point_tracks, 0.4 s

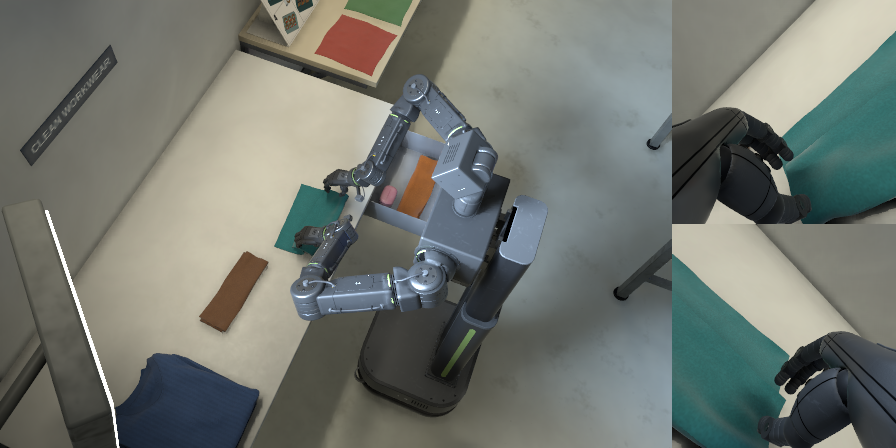R -4 -109 2102, -14 44 89, -93 -37 4, 31, tips 13 18 104, 18 62 105, 4 62 105, -11 61 102, -23 62 92. L -86 58 2006, -14 44 88, 92 38 -4, 33, tips 13 -17 104, 18 -62 106, 3 -63 105, -11 -62 102, -23 -65 91. Base. Camera 2641, 3 -49 -87
0: (339.0, 173.0, 1.995)
1: (340.7, 193.8, 2.101)
2: (327.0, 188.3, 2.103)
3: (0.013, 0.018, 0.104)
4: (0.018, 0.062, 0.105)
5: (0.004, 0.062, 0.105)
6: (-0.011, 0.061, 0.102)
7: (-0.023, 0.062, 0.092)
10: (312.8, 224.6, 1.900)
11: (316.1, 243.9, 2.005)
12: (301.1, 237.7, 2.007)
13: (0.013, -0.017, 0.104)
14: (0.018, -0.062, 0.106)
15: (0.003, -0.063, 0.105)
16: (-0.011, -0.062, 0.102)
17: (-0.023, -0.065, 0.091)
base: (0.000, 0.000, 0.000)

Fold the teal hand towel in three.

0: (316.9, 167.1, 1.996)
1: (323.5, 188.7, 2.099)
2: (308.4, 184.2, 2.104)
3: (0.013, 0.016, 0.104)
5: (0.004, 0.063, 0.106)
6: (-0.011, 0.063, 0.102)
7: (-0.023, 0.065, 0.092)
10: (293.7, 219.5, 1.898)
11: (301.5, 239.6, 2.001)
12: (286.0, 234.7, 2.006)
16: (-0.010, -0.063, 0.102)
